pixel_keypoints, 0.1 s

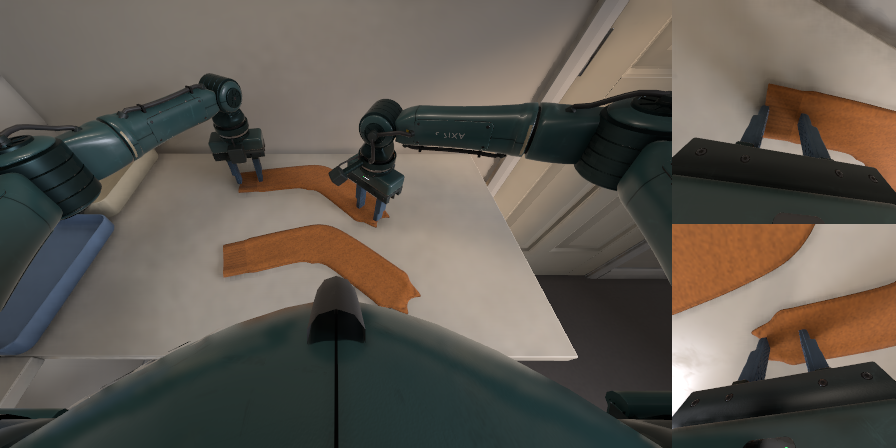R 76 -35 581, 0 62 78, -68 -57 46, 42. L -222 -120 650, 0 62 78, 99 -13 11, 42. Base. Head 0 52. Camera 1250, 0 -62 -78

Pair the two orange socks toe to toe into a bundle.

R538414503 L399367503 B500500500 E501499
